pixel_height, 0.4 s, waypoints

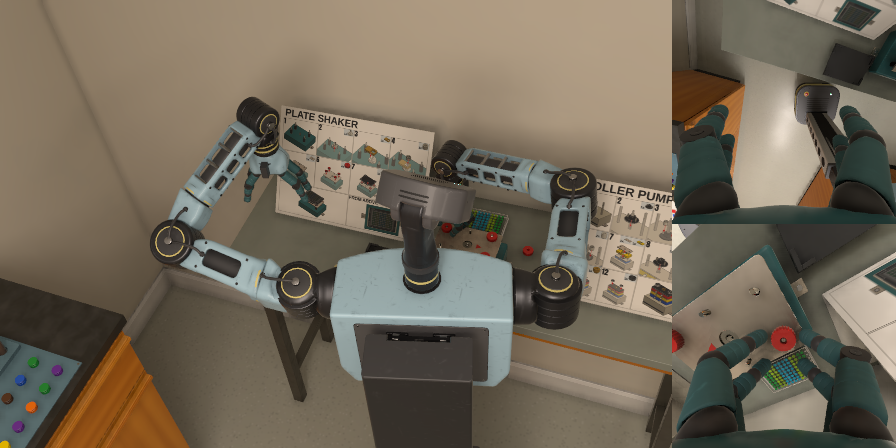R 97 1533 1327, 0 100 0, -62 0 79, 32, tips 19 -24 131, 19 23 131, -19 23 131, -19 -23 131. L -293 1294 1254, 0 100 0, 99 0 -12, 112, tips 19 66 131, 19 -66 131, -19 -66 131, -19 66 131. Base. Camera 1638, -9 75 66, 99 12 0

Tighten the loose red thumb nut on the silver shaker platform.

R446225104500488500498t500502500i500500500m500500500r500500500 L276190344 B500500500
